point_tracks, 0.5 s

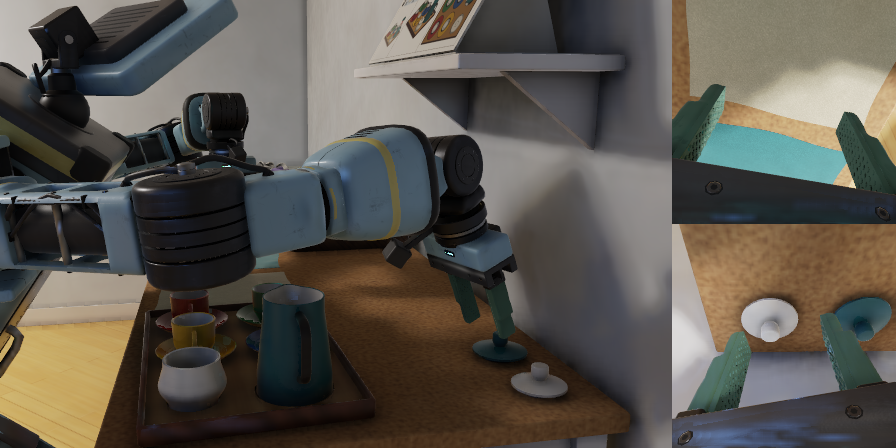R 189 118 819, 33 88 33, -46 -16 87, 55. L -210 -9 1280, 0 98 20, -98 4 -19, 86. Base. Camera 378, 0 -98 -20
0: (461.1, 233.2, 0.779)
1: (506.9, 326.7, 0.786)
2: (467.1, 309.6, 0.851)
10: (225.0, 156.8, 1.256)
11: (199.6, 219.5, 1.270)
12: (254.5, 217.2, 1.290)
base: (0.000, 0.000, 0.000)

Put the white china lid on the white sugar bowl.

0: (488.1, 254.1, 0.792)
1: (536.2, 346.4, 0.791)
2: (507.6, 326.1, 0.859)
